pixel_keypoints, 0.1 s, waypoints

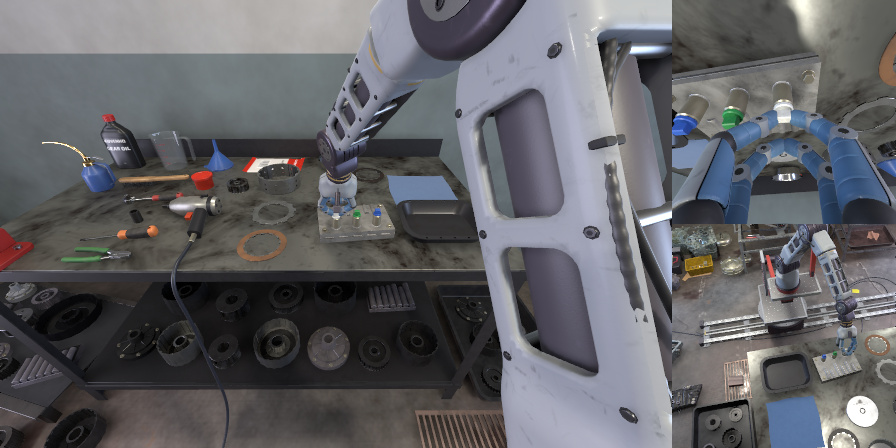R 1 -51 740, -4 44 90, -100 -3 -2, 8, tips 19 -11 146, 18 13 146, -18 5 145, -18 -5 145. Base. Camera 487, 0 -81 -58

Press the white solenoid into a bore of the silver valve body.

R501433496503470497497471497t499519490i501471484m500474485r500526485 B500499500
